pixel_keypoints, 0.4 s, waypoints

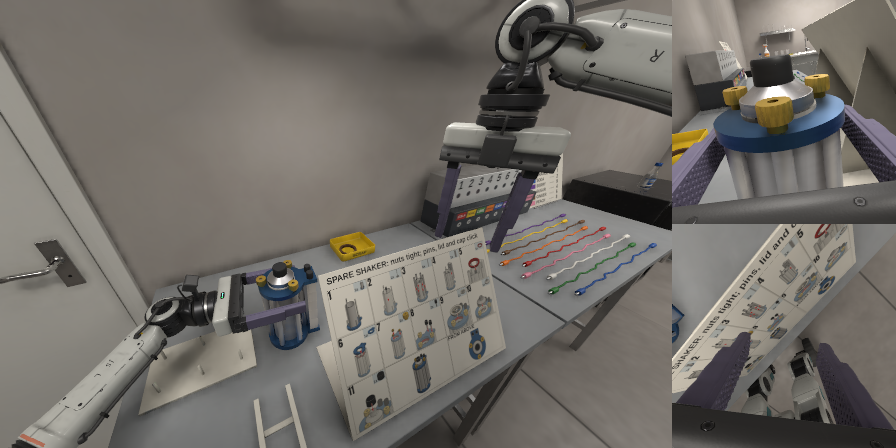R 216 18 374, 0 88 48, 85 26 -46, 70. L -96 149 534, 95 -15 29, 32 46 -83, 114. Base. Camera 537, 0 -88 -48

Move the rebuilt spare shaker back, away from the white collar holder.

R647405507595503504655525507 L399614492459626496449567495 B500500497
